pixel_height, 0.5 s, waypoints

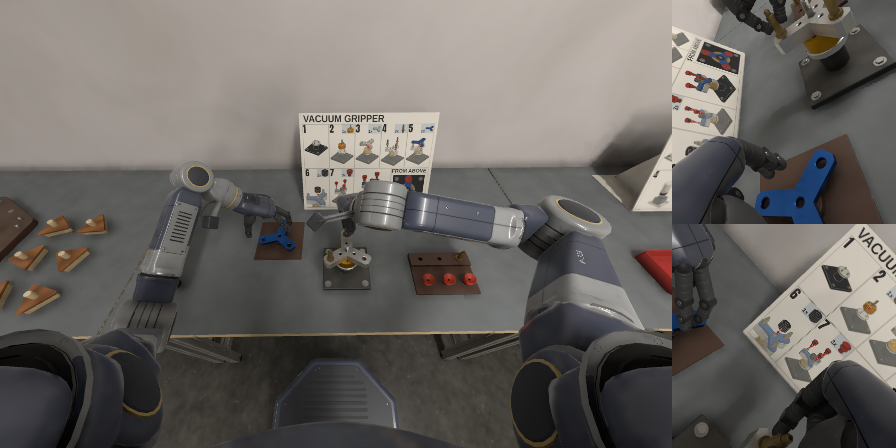R 29 459 342, 1 100 2, -27 -2 96, 1, tips 15 35 124, 16 57 125, 7 45 63, -10 43 56, -22 41 51. L -195 527 386, 0 100 0, -97 0 -26, 96, tips 15 10 124, 23 -103 125, 6 -103 126, -10 -40 66, -22 -39 60. Base. Head 0 52. Camera 588, 0 79 61, 100 0 0

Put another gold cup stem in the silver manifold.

R346227130500500500507t501493500i499507500m500500501r500500501l500500500 L268229060t500500500i500500500m500499500r500500500l500500500 B500500500
